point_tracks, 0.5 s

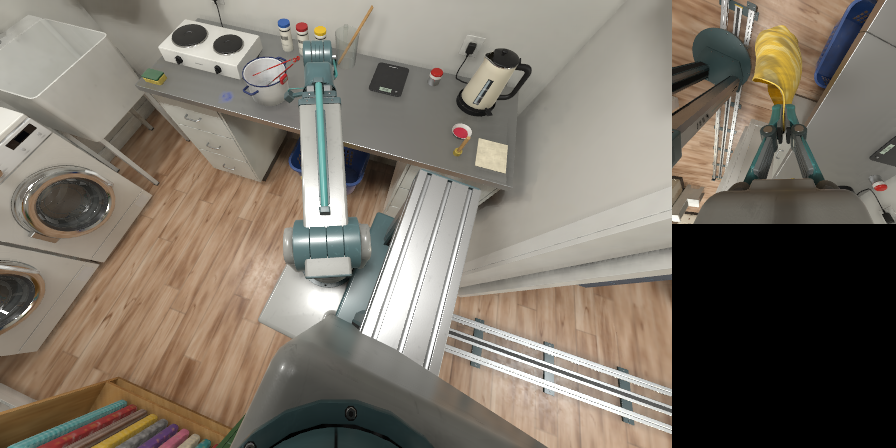R -49 -337 777, -2 36 93, -6 -93 36, 2. Base. Camera 825, 0 -36 -93
0: (319.0, 95.0, 0.665)
1: (320.9, 128.4, 0.773)
2: (320.6, 123.5, 0.781)
base: (0.000, 0.000, 0.000)

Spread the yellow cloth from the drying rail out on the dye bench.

0: (378.7, 114.4, 0.726)
1: (371.4, 145.3, 0.827)
2: (372.5, 141.6, 0.836)
